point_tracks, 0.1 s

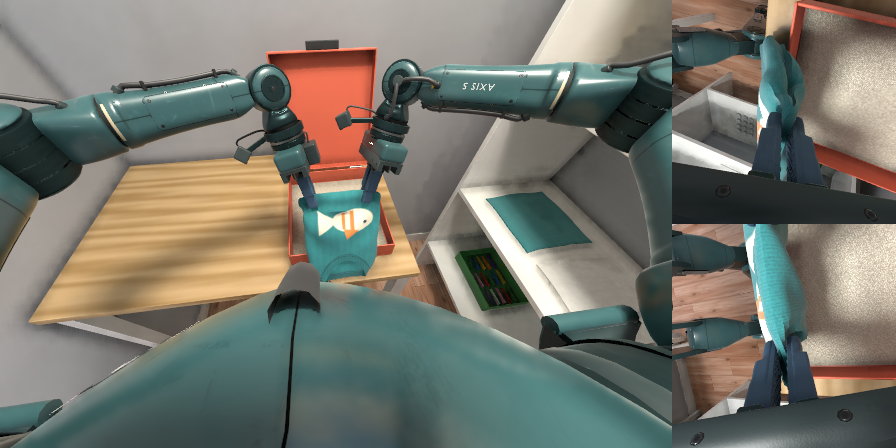R 64 -61 481, -24 82 52, -21 -57 80, 8. L -50 -50 471, 28 77 57, -5 -58 81, 7. Base. Camera 540, 0 -60 -80
0: (384.5, 137.5, 0.418)
1: (366.8, 197.4, 0.470)
2: (362.7, 191.5, 0.492)
10: (288.6, 143.6, 0.403)
11: (311.6, 196.0, 0.482)
12: (311.2, 202.3, 0.460)
base: (0.000, 0.000, 0.000)

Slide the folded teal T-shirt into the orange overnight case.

0: (381.7, 137.1, 0.433)
1: (364.8, 195.1, 0.485)
2: (361.1, 189.7, 0.506)
10: (288.8, 143.4, 0.419)
11: (311.0, 194.5, 0.497)
12: (310.5, 200.1, 0.477)
